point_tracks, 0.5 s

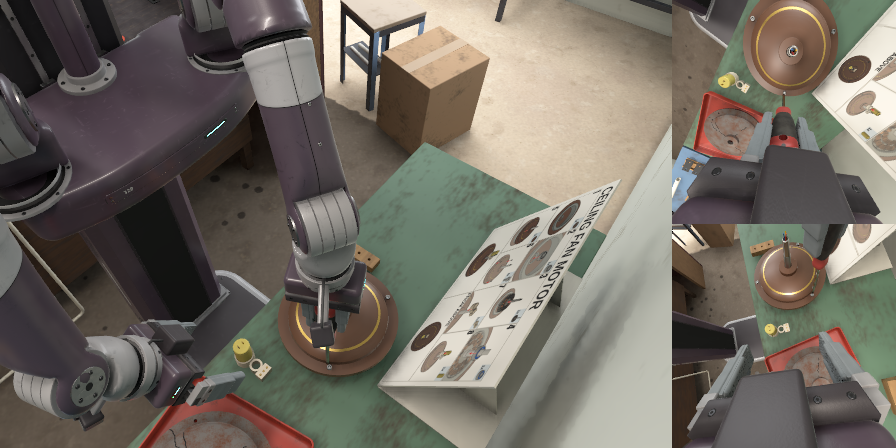R -173 179 691, 39 15 91, 73 54 -41, 94. L -12 130 717, 0 60 80, 98 16 -13, 33. Base. Camera 865, 0 -60 -80
0: (141.9, 364.4, 0.582)
1: (181.3, 329.0, 0.714)
2: (234.7, 383.9, 0.668)
10: (324.4, 271.0, 0.621)
11: (344.8, 319.5, 0.714)
12: (307.8, 312.5, 0.720)
base: (0.000, 0.000, 0.000)

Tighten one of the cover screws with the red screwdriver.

0: (142.1, 364.2, 0.582)
1: (181.4, 328.9, 0.714)
2: (234.7, 383.8, 0.668)
10: (325.8, 272.8, 0.625)
11: (342.2, 321.0, 0.717)
12: (312.6, 313.8, 0.724)
